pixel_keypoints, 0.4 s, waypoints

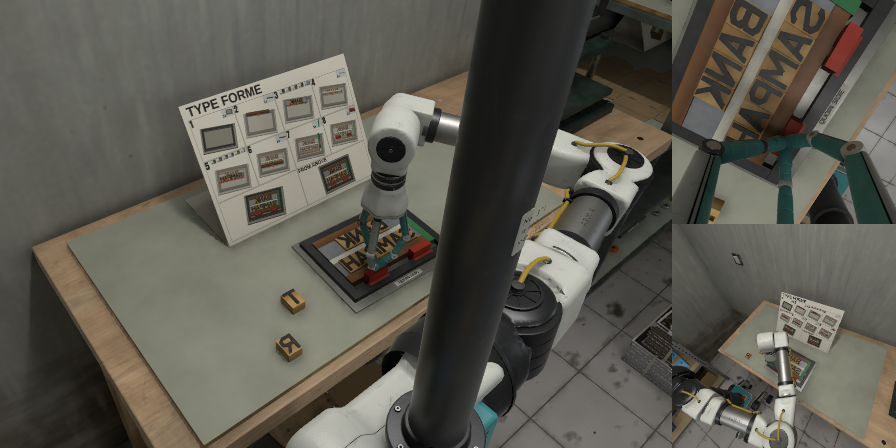R 78 76 1101, -5 74 67, 61 56 -57, 0, tips 0 -2 198, 4 3 199, -3 4 199. Base. Camera 854, 5 -74 -67

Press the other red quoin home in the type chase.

R545493504525542520553580487t500533483i460476473m541474473 B500500500
